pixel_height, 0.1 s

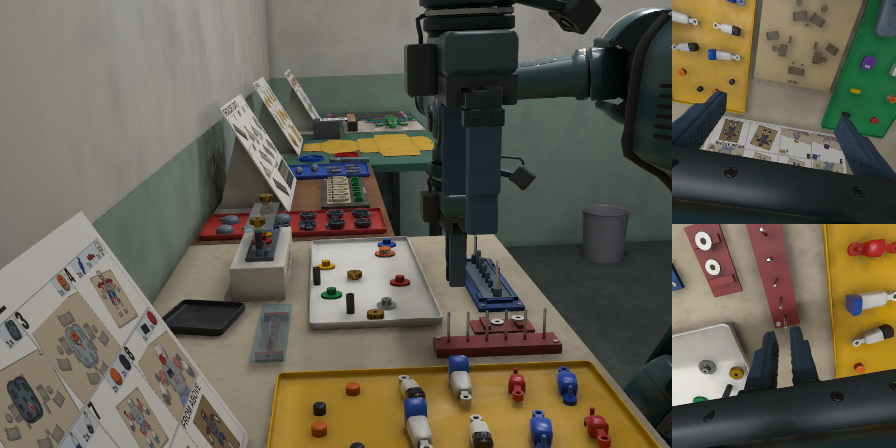R 147 317 901, 0 100 0, 2 0 -100, 14. L 94 124 527, 0 100 0, -1 0 -100, 110. Base. Camera 429, -1 26 97, 100 4 0

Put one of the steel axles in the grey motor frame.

R453278106 B500500500
